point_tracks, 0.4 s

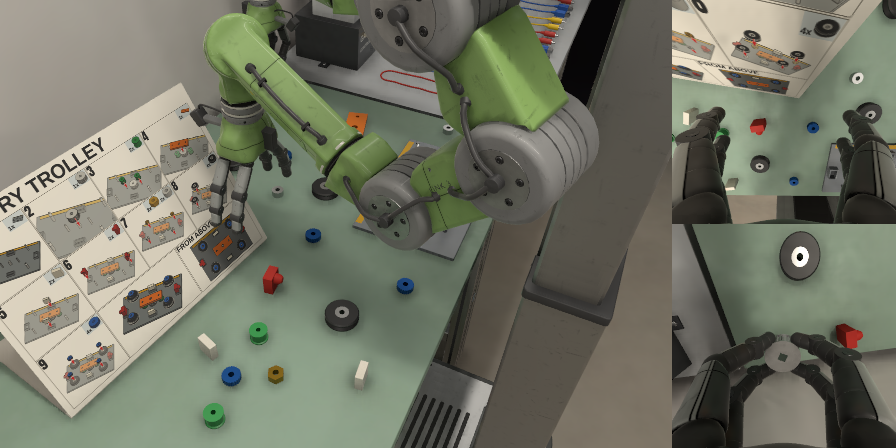R -151 -348 1377, -1 72 70, -56 58 -60, 15, tips 20 -16 145, 18 15 145, -18 13 145, -18 -16 145. L -131 -48 983, 0 72 69, 45 -62 65, 126, tips 18 74 147, 18 -74 147, -18 -74 147, -18 74 147. Base. Camera 785, 0 -72 -69
0: (262.6, 13.6, 1.293)
1: (271.5, 61.8, 1.387)
2: (261.5, 68.6, 1.366)
3: (0.020, -0.016, 0.145)
4: (0.018, 0.015, 0.145)
5: (-0.018, 0.013, 0.145)
6: (-0.018, -0.016, 0.145)
10: (244.7, 129.6, 0.900)
11: (275.6, 166.4, 1.030)
12: (226.1, 221.0, 0.936)
13: (0.018, 0.074, 0.147)
14: (0.018, -0.074, 0.147)
15: (-0.018, -0.074, 0.147)
16: (-0.018, 0.074, 0.147)
base: (0.000, 0.000, 0.000)

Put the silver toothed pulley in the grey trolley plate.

0: (261.9, 11.6, 1.291)
1: (269.0, 61.6, 1.381)
2: (263.2, 65.5, 1.368)
3: (0.019, 0.002, 0.136)
4: (0.018, -0.015, 0.129)
5: (-0.018, -0.014, 0.130)
6: (-0.018, 0.015, 0.129)
10: (244.5, 129.6, 0.900)
11: (275.5, 166.2, 1.030)
12: (226.0, 220.8, 0.936)
